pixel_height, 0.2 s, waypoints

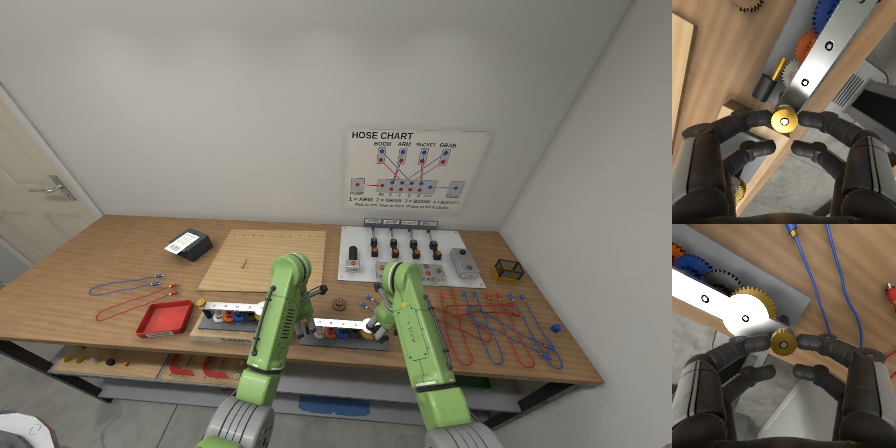R 153 694 340, 0 100 0, 90 0 43, 23, tips 18 -20 131, 18 19 131, -18 17 130, -18 -17 130. L -106 694 366, 0 100 0, 43 0 -90, 23, tips 18 20 131, 18 -19 131, -18 -16 131, -18 16 131. Base. Camera 777, 0 63 77, 100 0 0

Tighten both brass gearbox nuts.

R386330083500506500483t500503498i500493496m500495497r500505497 L301322083500505500483t500496497i500507496m500504496r500496496 B500500500
